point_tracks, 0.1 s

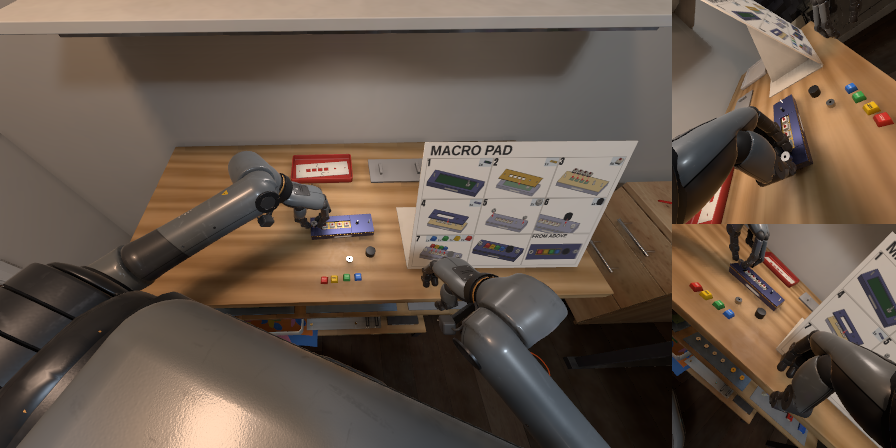R 213 147 554, 1 60 80, -16 -79 60, 31, tips 17 23 123, 26 71 125, 6 71 125, -13 40 67. L -59 -3 668, 1 56 83, -95 27 -17, 13, tips 16 -32 124, 25 -62 125, 6 -61 124, -13 -41 62. Head 22 56. Camera 595, 0 -56 -83
0: (454.2, 265.0, 0.459)
1: (438.9, 303.1, 0.539)
2: (429.6, 280.5, 0.570)
3: (0.017, 0.023, 0.123)
4: (0.026, 0.071, 0.125)
5: (0.006, 0.071, 0.125)
6: (-0.013, 0.040, 0.067)
10: (307.9, 191.1, 0.569)
11: (306.1, 223.4, 0.665)
12: (318.4, 220.0, 0.671)
13: (0.016, -0.032, 0.124)
14: (0.025, -0.062, 0.125)
15: (0.006, -0.061, 0.124)
16: (-0.013, -0.041, 0.062)
head: (0.382, 0.978)

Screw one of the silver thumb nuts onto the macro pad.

0: (454.2, 264.9, 0.459)
1: (438.9, 303.0, 0.539)
2: (429.6, 280.5, 0.570)
3: (0.017, 0.023, 0.124)
4: (0.026, 0.070, 0.125)
5: (0.006, 0.070, 0.125)
6: (-0.013, 0.040, 0.066)
10: (308.4, 191.6, 0.568)
11: (307.6, 225.6, 0.662)
12: (317.5, 218.5, 0.674)
13: (0.017, -0.032, 0.124)
14: (0.025, -0.061, 0.125)
15: (0.006, -0.062, 0.124)
16: (-0.013, -0.041, 0.065)
